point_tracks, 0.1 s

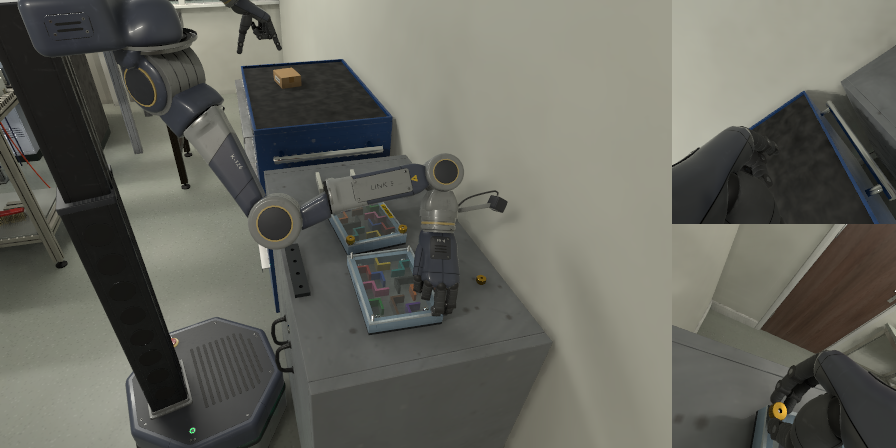R 190 146 793, 0 80 60, -9 59 -80, 12, tips 15 32 124, 25 60 125, 6 58 125, -10 43 56, -22 42 50. L -221 -511 1252, 0 80 60, -94 20 -27, 71, tips 15 12 123, 15 -104 124, 6 -44 74, -10 -41 66, -21 -39 60. Base. Camera 643, 0 -80 -60
0: (448.2, 252.6, 0.722)
1: (437.2, 296.0, 0.806)
2: (438.9, 308.7, 0.780)
3: (0.015, 0.032, 0.124)
4: (0.025, 0.060, 0.125)
5: (0.006, 0.058, 0.125)
6: (-0.010, 0.043, 0.056)
7: (-0.022, 0.042, 0.050)
10: (254.5, 1.3, 1.180)
11: (243.3, 48.5, 1.240)
12: (274.4, 45.7, 1.264)
13: (0.015, 0.012, 0.123)
14: (0.015, -0.104, 0.124)
15: (0.006, -0.044, 0.074)
16: (-0.010, -0.041, 0.066)
17: (-0.021, -0.039, 0.060)
base: (0.000, 0.000, 0.000)

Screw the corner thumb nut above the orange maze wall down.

0: (448.2, 252.7, 0.721)
1: (437.0, 295.3, 0.807)
2: (439.0, 309.5, 0.779)
3: (0.015, 0.030, 0.124)
4: (0.026, 0.063, 0.125)
5: (0.006, 0.061, 0.125)
6: (-0.010, 0.042, 0.056)
10: (254.5, 1.3, 1.180)
11: (243.4, 48.5, 1.240)
12: (274.4, 45.7, 1.264)
13: (0.015, 0.013, 0.123)
14: (0.015, -0.106, 0.124)
15: (0.006, -0.044, 0.075)
